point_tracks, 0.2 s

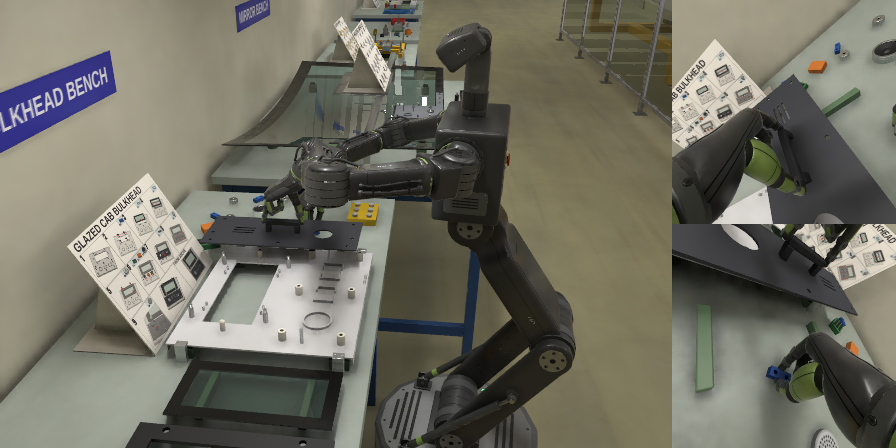R -70 13 1893, 1 90 43, -74 30 -61, 2, tips 14 34 124, 17 59 126, 6 44 69, -10 40 61, -21 40 55. L -147 -12 1683, 2 90 43, 99 5 -14, 63, tips 15 7 124, 15 -97 126, 6 -45 63, -10 -43 56, -22 -42 51. Base. Camera 846, -1 -90 -43
0: (310.6, 190.8, 1.841)
1: (314.5, 226.2, 1.900)
2: (309.1, 228.4, 1.887)
3: (0.014, 0.034, 0.124)
4: (0.017, 0.059, 0.126)
5: (0.006, 0.044, 0.069)
6: (-0.010, 0.040, 0.061)
7: (-0.021, 0.040, 0.055)
10: (278.2, 177.0, 1.631)
11: (295.8, 219.1, 1.677)
12: (265.7, 217.7, 1.688)
13: (0.015, 0.007, 0.124)
14: (0.015, -0.097, 0.126)
15: (0.006, -0.045, 0.063)
16: (-0.010, -0.043, 0.056)
17: (-0.022, -0.042, 0.051)
base: (0.000, 0.000, 0.000)

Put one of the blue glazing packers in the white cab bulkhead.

0: (310.8, 190.6, 1.841)
1: (314.4, 226.2, 1.899)
2: (309.4, 228.2, 1.887)
3: (0.018, 0.060, 0.114)
4: (0.020, 0.034, 0.115)
5: (0.006, 0.044, 0.067)
6: (-0.010, 0.040, 0.059)
7: (-0.021, 0.040, 0.054)
10: (278.2, 176.6, 1.630)
11: (293.0, 218.7, 1.678)
12: (268.4, 217.5, 1.687)
13: (0.016, -0.022, 0.127)
14: (0.016, -0.071, 0.128)
15: (0.006, -0.044, 0.063)
16: (-0.010, -0.042, 0.056)
